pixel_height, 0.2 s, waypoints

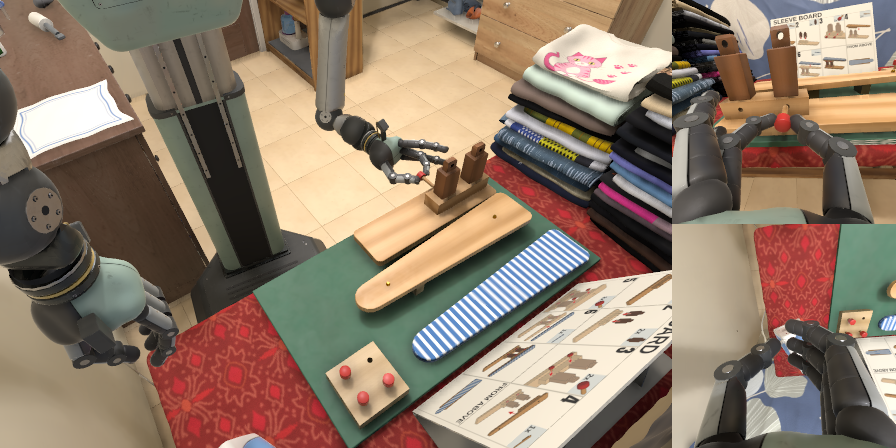R -253 436 197, 0 100 0, 84 0 55, 6, tips 0 -13 145, 23 11 146, 0 11 146, -23 11 146. L 151 672 705, 62 -2 -79, -77 19 -61, 12, tips 0 15 144, 23 -78 145, 0 -15 146, -23 -78 145. Camera 730, -5 76 64, 100 6 0

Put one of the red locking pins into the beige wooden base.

R138345294500500500501t500500500i500501501m500501501r500501501 L420176053500500501489t500480490i500500500m500531484r500500500
